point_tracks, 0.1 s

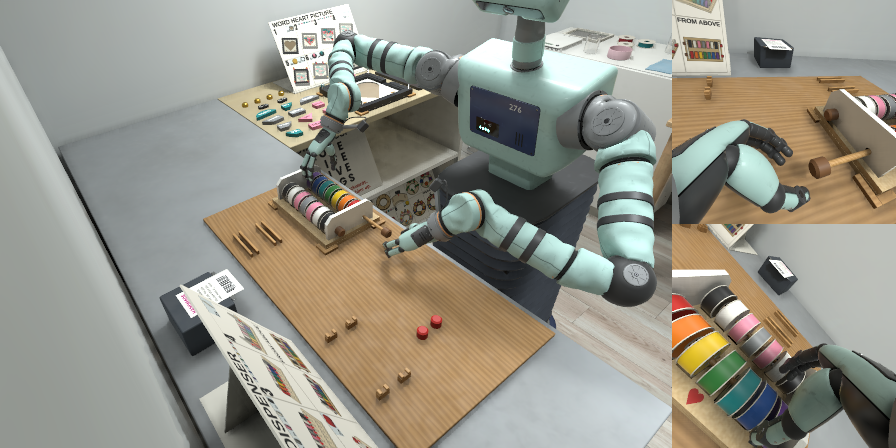R -39 -140 1166, 6 78 62, -80 41 -44, 65, tips 12 0 105, 20 78 106, 6 78 105. L 140 37 997, -27 8 96, 76 -60 26, 36, tips 13 -15 104, 20 -64 105, 5 -64 105. Base. Camera 704, -6 -78 -62
0: (316.9, 130.3, 1.091)
1: (333.3, 165.5, 1.184)
2: (307.5, 176.7, 1.147)
3: (0.012, 0.000, 0.105)
4: (0.020, 0.078, 0.106)
5: (0.006, 0.078, 0.105)
10: (419.2, 235.9, 0.882)
11: (404.3, 231.5, 1.004)
12: (386.7, 246.3, 0.990)
13: (0.013, -0.015, 0.104)
14: (0.020, -0.064, 0.105)
15: (0.005, -0.064, 0.105)
base: (0.000, 0.000, 0.000)

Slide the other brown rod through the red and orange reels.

0: (316.9, 130.3, 1.091)
1: (333.2, 165.5, 1.184)
2: (307.6, 176.7, 1.147)
4: (0.020, 0.078, 0.105)
10: (421.1, 234.8, 0.884)
11: (405.8, 230.6, 1.006)
12: (388.5, 245.1, 0.991)
13: (0.013, -0.016, 0.104)
15: (0.005, -0.063, 0.105)
